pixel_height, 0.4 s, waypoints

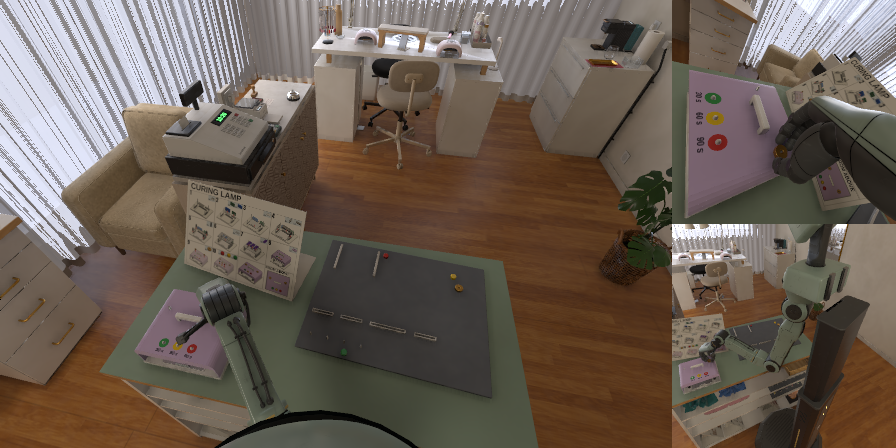R -316 811 437, -1 100 3, -57 -3 82, 22, tips 18 36 148, 30 76 149, 8 77 149, -14 49 75. Base. Camera 921, 0 72 70, 100 0 0

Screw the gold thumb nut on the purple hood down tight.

R219315109499441500499t500501500i500499500m500499500r500500500 B500500500
